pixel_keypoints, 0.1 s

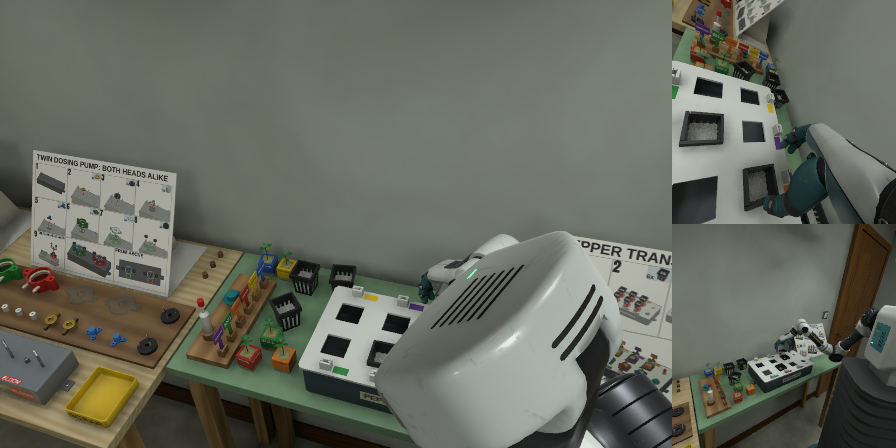R 209 166 1140, 5 78 62, -55 -50 67, 70, tips 15 4 124, 24 89 125, 6 89 125, -10 40 66, -21 39 60. Base. Camera 997, -6 -78 -63

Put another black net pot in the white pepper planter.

R625547511634638507607591515t500500500i500500500m500500500r500500500l500500500 B500500500
